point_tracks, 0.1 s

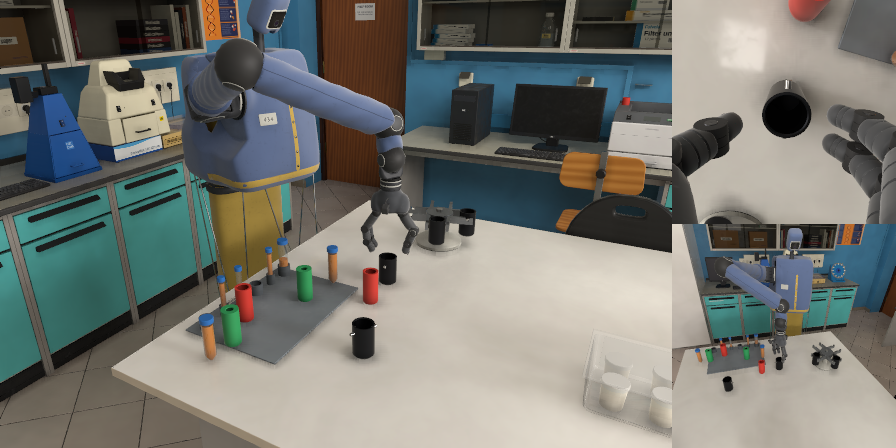R 157 63 1540, 2 93 38, -94 -11 32, 77, tips 0 -50 176, 15 49 178, -15 49 178. Base. Camera 1666, -2 -93 -38
0: (389.1, 206.3, 1.494)
1: (404.3, 246.5, 1.524)
2: (372.4, 242.4, 1.555)
3: (0.000, -0.050, 0.176)
4: (0.015, 0.049, 0.178)
5: (-0.015, 0.049, 0.178)
base: (0.000, 0.000, 0.000)

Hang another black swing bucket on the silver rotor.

0: (388.7, 212.1, 1.503)
1: (403.8, 252.0, 1.533)
2: (372.0, 247.8, 1.563)
3: (0.000, -0.051, 0.176)
